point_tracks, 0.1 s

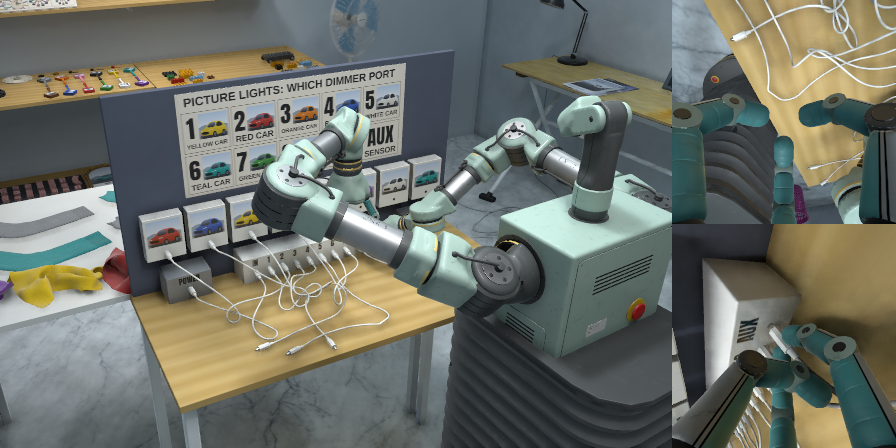R 105 54 1790, -48 30 82, 14 95 -27, 19, tips 0 28 102, 8 2 147, -15 6 150. L 23 24 1441, 0 88 47, -59 -38 72, 28, tips 0 22 132, 19 -11 133, -19 -11 133. Base. Camera 924, 0 -88 -47
0: (399.3, 230.1, 1.691)
1: (373.1, 236.3, 1.796)
2: (375.5, 250.5, 1.785)
3: (0.000, 0.028, 0.102)
4: (0.008, 0.002, 0.147)
5: (-0.015, 0.006, 0.150)
10: (346.2, 183.0, 1.385)
11: (339.0, 229.7, 1.458)
12: (352.3, 238.4, 1.424)
13: (0.000, 0.022, 0.132)
14: (0.019, -0.011, 0.133)
15: (-0.019, -0.011, 0.133)
base: (0.000, 0.000, 0.000)

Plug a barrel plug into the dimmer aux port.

0: (398.5, 229.3, 1.695)
1: (372.9, 238.1, 1.798)
2: (374.3, 247.0, 1.791)
3: (0.000, 0.029, 0.102)
4: (-0.002, 0.001, 0.142)
5: (-0.007, 0.004, 0.147)
10: (346.2, 183.1, 1.386)
11: (338.9, 229.8, 1.459)
12: (352.3, 238.5, 1.424)
13: (0.000, 0.023, 0.133)
